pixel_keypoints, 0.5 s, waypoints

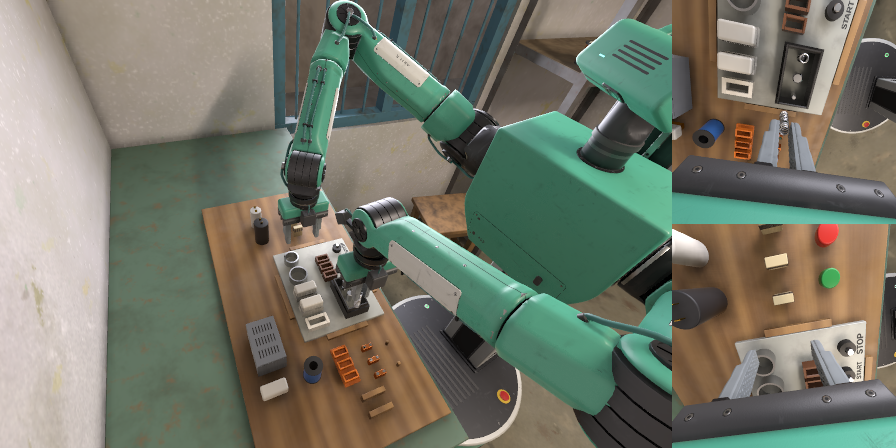R -87 28 866, -11 69 72, 91 -22 34, 64. L 50 142 703, -10 69 72, 91 -22 34, 12. Base. Camera 725, 11 -69 -71

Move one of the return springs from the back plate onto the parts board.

R475527382455586392489570396 L519672317516713341503721342 B500500500
